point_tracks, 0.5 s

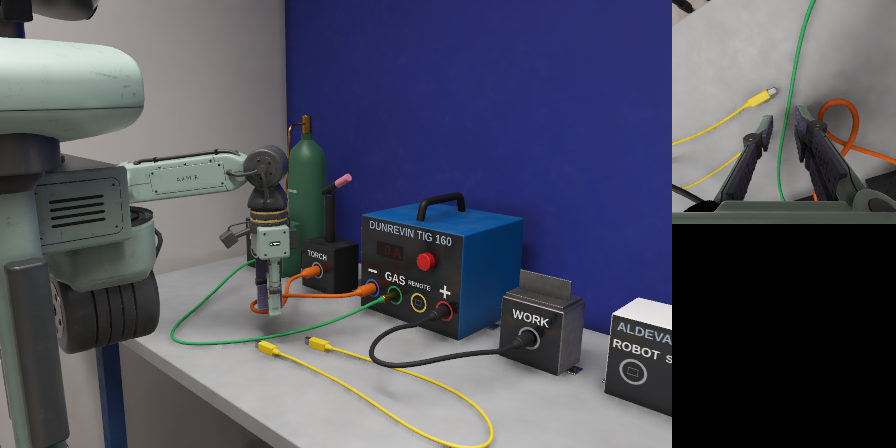R -114 141 1064, 1 97 23, -32 -22 92, 28. Base. Camera 450, 0 -98 -22
0: (268.5, 237.0, 1.036)
1: (274.2, 306.4, 1.042)
2: (268.2, 297.4, 1.086)
base: (0.000, 0.000, 0.000)

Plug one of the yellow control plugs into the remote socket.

0: (277.0, 235.4, 1.026)
1: (289.0, 304.0, 1.039)
2: (273.2, 296.8, 1.074)
